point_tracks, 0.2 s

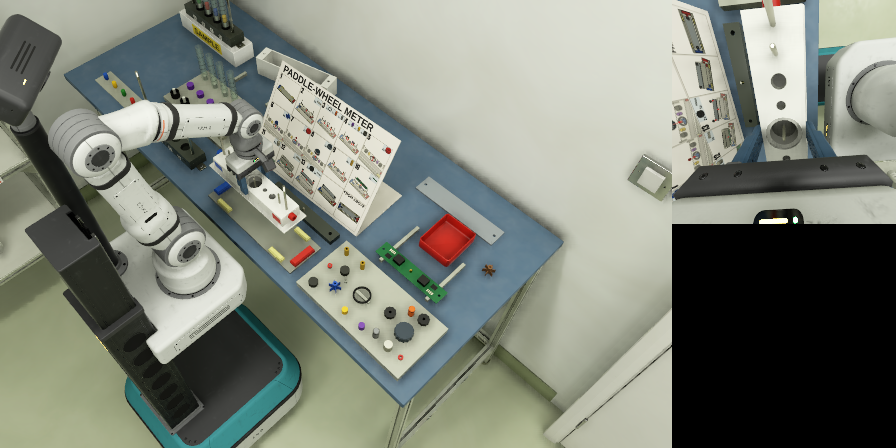R -204 -106 1524, 1 56 83, -72 58 -39, 58. Base. Camera 1356, 0 -56 -83
0: (247.9, 149.1, 1.424)
1: (265.7, 172.3, 1.539)
2: (241.8, 189.3, 1.509)
base: (0.000, 0.000, 0.000)

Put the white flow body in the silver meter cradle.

0: (248.8, 154.3, 1.439)
1: (264.6, 178.1, 1.551)
2: (244.5, 192.5, 1.525)
